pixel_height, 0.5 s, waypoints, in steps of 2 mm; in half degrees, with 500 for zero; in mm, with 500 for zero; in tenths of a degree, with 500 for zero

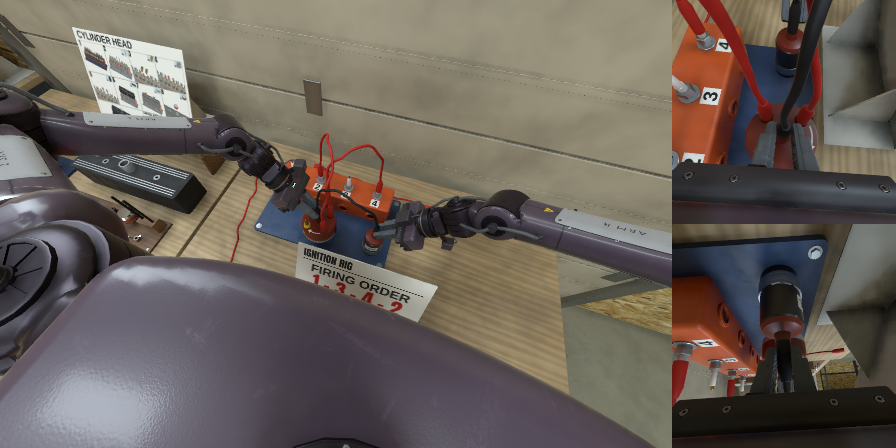R 117 565 284, -67 71 21, -30 0 -95, 16. L -58 563 346, 60 77 -20, -32 0 -95, 17. Base. Camera 1519, 0 88 48, 100 0 0

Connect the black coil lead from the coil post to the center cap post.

R379230476501500501519 L315210478500500499515 B500500500
